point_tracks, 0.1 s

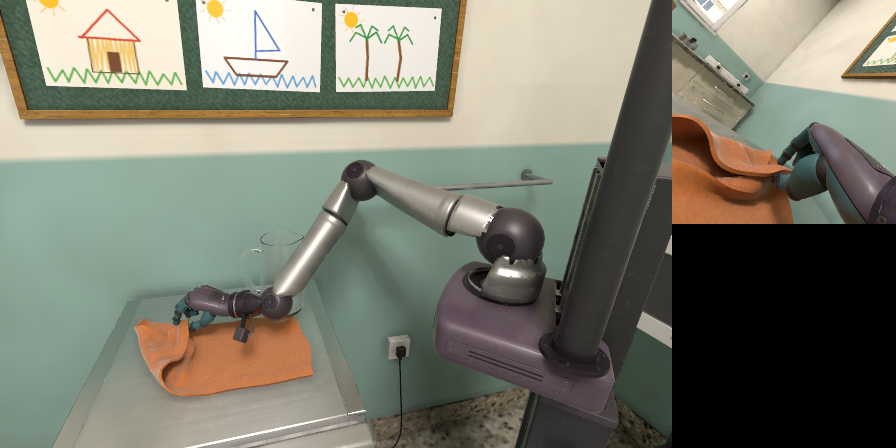R -364 235 834, -71 61 36, -70 -67 -24, 3, tips 15 33 124, 16 58 126, 6 44 74, -10 40 66, -22 39 60. Camera 576, 1 -93 -36
0: (210.7, 295.3, 0.792)
1: (184.9, 325.4, 0.837)
2: (177.2, 319.6, 0.831)
3: (0.015, 0.033, 0.124)
4: (0.016, 0.058, 0.126)
5: (0.006, 0.044, 0.074)
6: (-0.010, 0.040, 0.066)
7: (-0.022, 0.039, 0.060)

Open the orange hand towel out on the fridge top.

0: (211.2, 294.7, 0.791)
1: (184.9, 324.5, 0.836)
2: (178.1, 319.4, 0.831)
3: (0.015, 0.037, 0.124)
4: (0.016, 0.053, 0.126)
7: (-0.021, 0.039, 0.060)
